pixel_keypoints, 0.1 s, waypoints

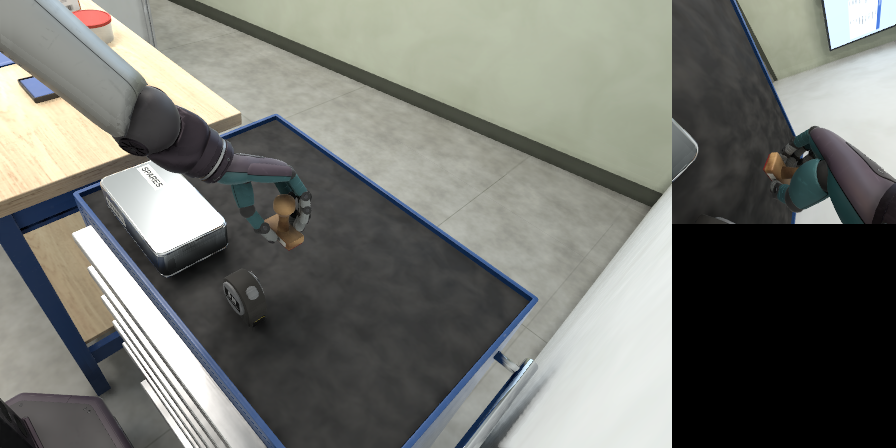R -80 4 652, 31 86 39, 71 -49 50, 25, tips 15 27 124, 21 67 126, 4 68 125, -12 61 122, -28 63 109. Camera 573, 10 -70 -71

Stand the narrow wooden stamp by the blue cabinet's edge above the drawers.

R421426414446554425463537415t501517495i500488497m500494498r500500500
